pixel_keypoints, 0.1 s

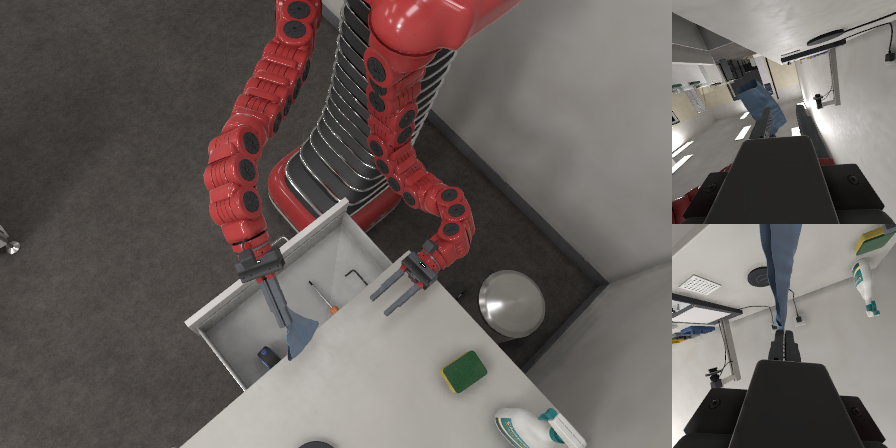R -98 181 932, 36 91 20, 93 -34 -11, 2. L 105 181 1120, -76 62 -21, 65 66 -37, 35. Camera 1395, 9 -35 -93

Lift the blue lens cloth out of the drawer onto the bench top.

R433548502452635501461631502 L582567500
